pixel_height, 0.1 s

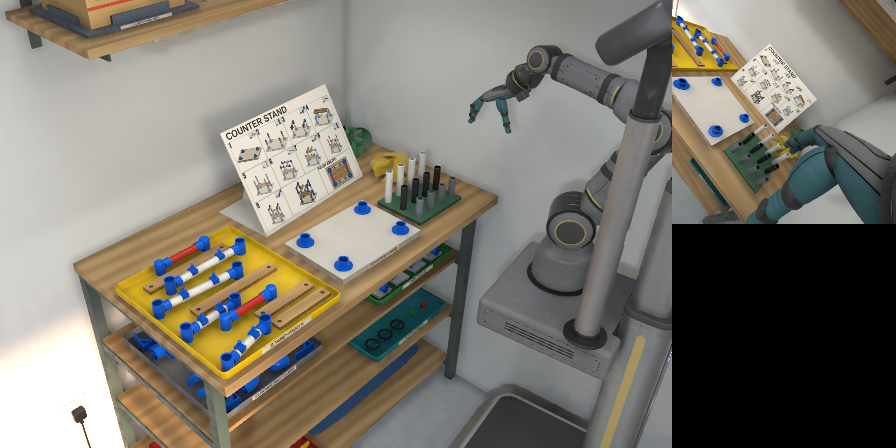R 381 775 1568, 0 100 0, -80 0 60, 81, tips 13 -10 103, 18 89 104, 3 89 105. Base. Camera 1097, 0 57 82, 100 0 0

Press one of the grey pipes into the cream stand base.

R488124320500501500500t500504501i500497501m500497500
